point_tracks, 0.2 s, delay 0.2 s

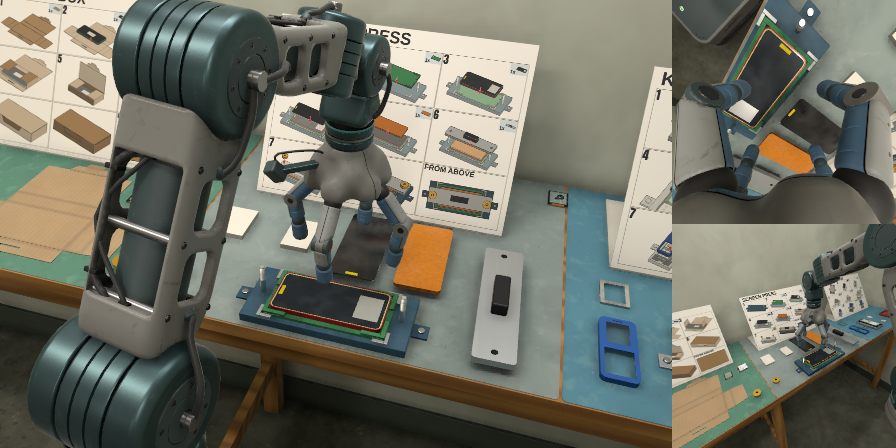R 13 25 904, -2 80 60, 41 -54 74, 117, tips 0 -68 158, 68 0 157, 0 68 157, -68 0 157. Camera 647, 2 -80 -60
0: (347.3, 166.5, 0.832)
1: (323.7, 270.8, 0.853)
2: (363.4, 214.6, 0.954)
3: (0.000, -0.068, 0.158)
4: (0.068, 0.000, 0.157)
5: (0.000, 0.068, 0.157)
6: (-0.068, 0.000, 0.157)

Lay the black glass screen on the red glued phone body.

0: (355.5, 154.9, 0.856)
1: (346.1, 259.2, 0.874)
2: (357.8, 200.9, 0.983)
4: (0.067, 0.000, 0.157)
5: (0.000, 0.068, 0.158)
6: (-0.069, 0.000, 0.157)
